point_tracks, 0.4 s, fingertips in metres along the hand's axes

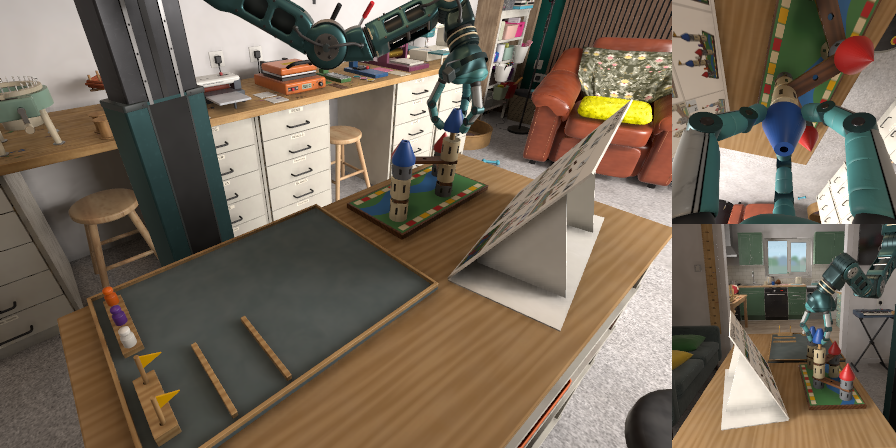R 268 -228 821, 2 83 56, -43 -49 75, 42, tips 0 -29 152, 26 15 152, -25 15 152. Base. Camera 470, -2 -83 -56
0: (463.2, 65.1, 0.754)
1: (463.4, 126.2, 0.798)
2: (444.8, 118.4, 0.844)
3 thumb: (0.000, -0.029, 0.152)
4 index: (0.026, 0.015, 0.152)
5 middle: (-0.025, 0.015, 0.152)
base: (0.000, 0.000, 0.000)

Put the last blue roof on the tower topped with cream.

0: (462.8, 68.4, 0.760)
1: (460.4, 128.0, 0.808)
2: (446.4, 122.0, 0.843)
3 thumb: (0.000, -0.021, 0.149)
4 index: (0.016, 0.009, 0.148)
5 middle: (-0.015, 0.009, 0.148)
